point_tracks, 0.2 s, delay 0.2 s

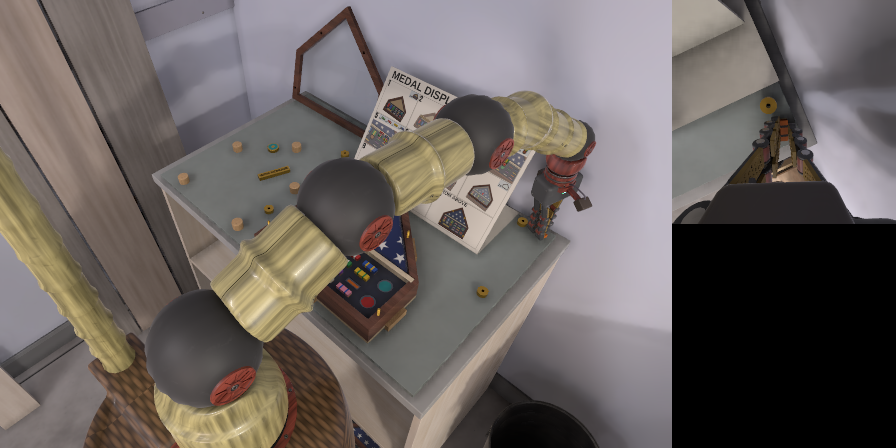R 502 9 1169, 11 64 76, 91 -37 18, 12. Base. Camera 909, 0 -67 -74
0: (552.2, 193.0, 1.078)
1: (535.1, 229.0, 1.167)
2: (545.9, 224.1, 1.172)
base: (0.000, 0.000, 0.000)

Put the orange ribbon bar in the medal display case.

0: (553.0, 191.2, 1.068)
1: (536.5, 227.3, 1.157)
2: (545.7, 223.2, 1.162)
